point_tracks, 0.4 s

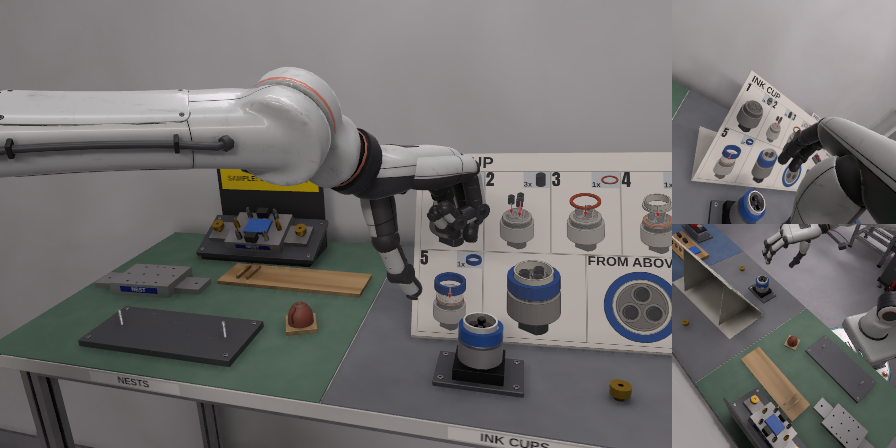R 125 38 694, 38 80 46, 64 -59 49, 90, tips 21 11 177, 34 122 178, 9 122 178, -14 57 94, -30 56 85. Camera 1350, -6 -94 -33
0: (403.9, 172.4, 0.638)
1: (410.4, 282.0, 0.667)
2: (458.7, 227.1, 0.721)
3: (0.021, 0.011, 0.177)
4: (0.034, 0.122, 0.178)
5: (0.009, 0.122, 0.178)
6: (-0.014, 0.057, 0.094)
7: (-0.030, 0.056, 0.085)

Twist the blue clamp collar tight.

done
